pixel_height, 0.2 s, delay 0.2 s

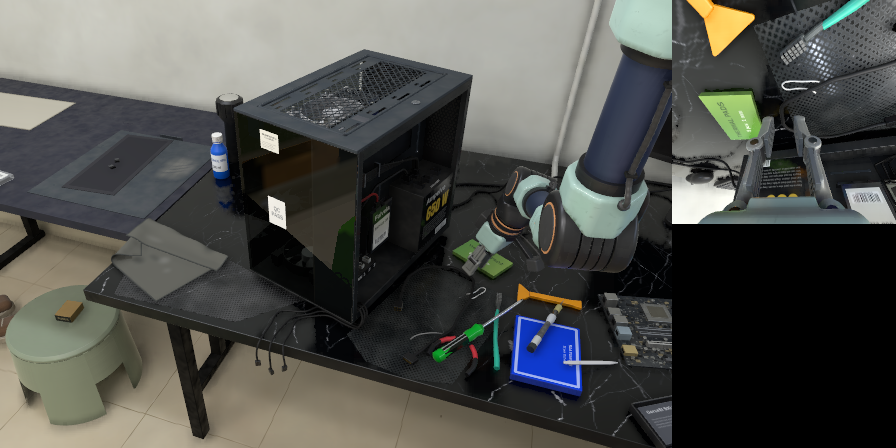R 300 738 903, -22 94 26, -76 0 -65, 26. Base. Camera 789, 1 58 82, 100 -1 0

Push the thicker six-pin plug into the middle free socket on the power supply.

R470263065500472502501
